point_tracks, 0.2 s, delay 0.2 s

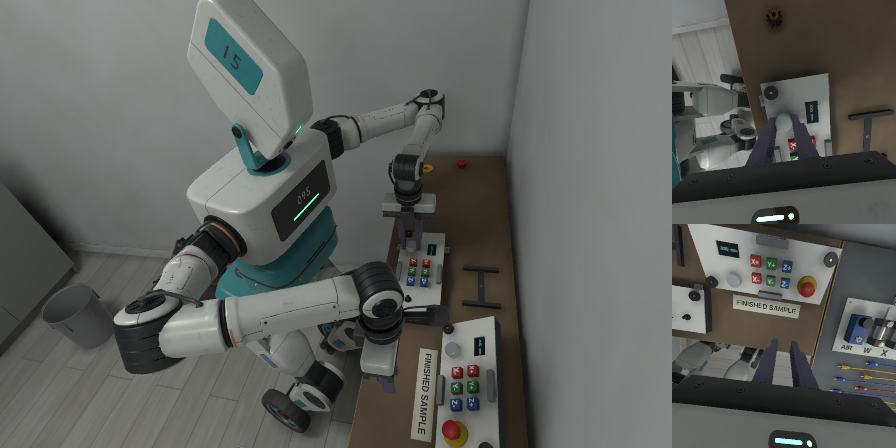R 97 278 722, 16 73 67, -23 68 -69, 23. L 208 56 1108, 16 73 67, 96 5 -29, 29. Base. Camera 868, -16 -73 -67
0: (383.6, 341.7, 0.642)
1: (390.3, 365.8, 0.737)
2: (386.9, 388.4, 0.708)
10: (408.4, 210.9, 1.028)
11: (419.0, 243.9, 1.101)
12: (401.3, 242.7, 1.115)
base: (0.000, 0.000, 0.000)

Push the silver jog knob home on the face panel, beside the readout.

0: (383.6, 341.6, 0.642)
1: (390.3, 365.8, 0.737)
2: (386.9, 388.4, 0.708)
10: (408.5, 212.4, 1.031)
11: (417.1, 245.1, 1.105)
12: (403.2, 244.1, 1.116)
